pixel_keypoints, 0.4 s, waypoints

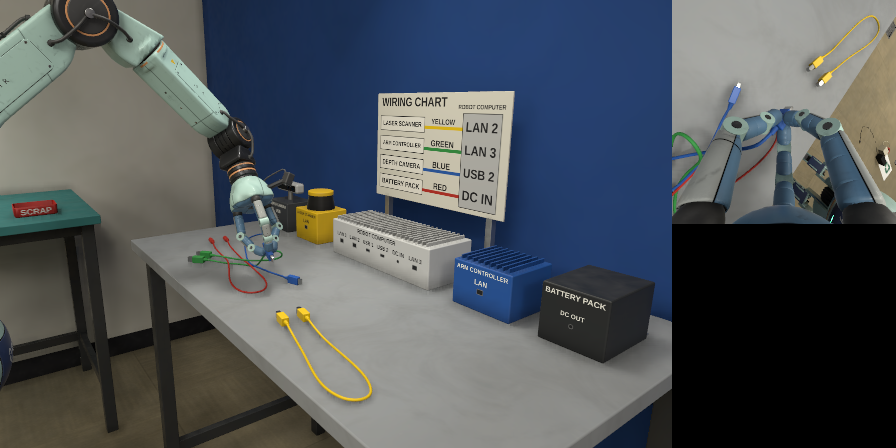R -139 45 1007, 35 90 -24, -65 5 -76, 6, tips 0 -11 147, 7 4 146, -12 7 147. Base. Camera 381, 0 -97 -24

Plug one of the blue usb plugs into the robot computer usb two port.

R416450474447526503441530507t499509495i499499499m509490494 B500500500
